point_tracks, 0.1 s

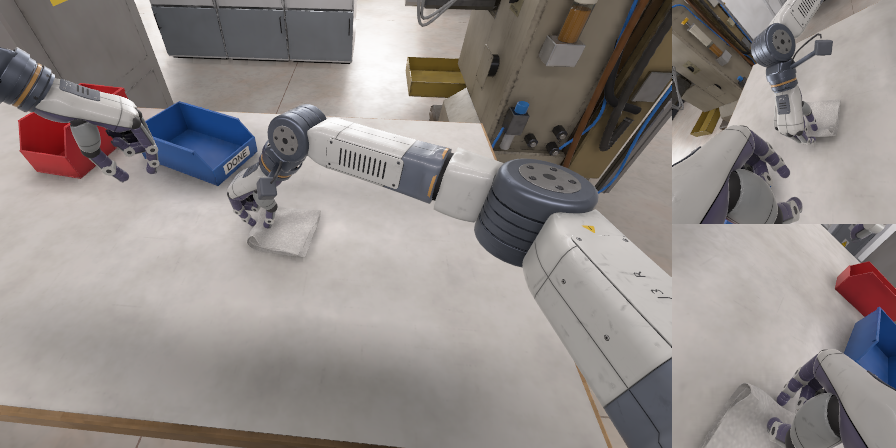R -150 -5 640, 5 68 73, -97 -13 19, 6, tips 15 31 123, 16 61 124, 6 43 73, -10 40 65, -22 39 58. L -303 -82 500, 1 68 73, -89 34 -31, 13, tips 15 -27 124, 15 -67 126, 6 -44 74, -10 -41 66, -22 -39 59. Base. Camera 485, 0 -68 -73
0: (242.1, 171.4, 0.553)
1: (264.2, 221.4, 0.638)
2: (251.7, 219.7, 0.643)
3: (0.015, 0.031, 0.123)
4: (0.016, 0.061, 0.124)
5: (0.006, 0.043, 0.073)
6: (-0.010, 0.040, 0.065)
7: (-0.022, 0.039, 0.058)
10: (91.4, 91.8, 0.411)
11: (123.0, 171.9, 0.494)
12: (146.3, 165.6, 0.505)
13: (0.015, -0.027, 0.124)
14: (0.015, -0.067, 0.126)
15: (0.006, -0.044, 0.074)
16: (-0.010, -0.041, 0.066)
17: (-0.022, -0.039, 0.059)
base: (0.000, 0.000, 0.000)

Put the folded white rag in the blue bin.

0: (243.9, 171.3, 0.553)
1: (264.3, 221.2, 0.639)
2: (254.7, 219.9, 0.642)
3: (0.016, 0.045, 0.119)
4: (0.018, 0.047, 0.119)
5: (0.006, 0.043, 0.070)
6: (-0.010, 0.040, 0.062)
7: (-0.021, 0.040, 0.056)
13: (0.015, -0.026, 0.124)
14: (0.015, -0.066, 0.126)
15: (0.007, -0.043, 0.074)
17: (-0.021, -0.039, 0.060)
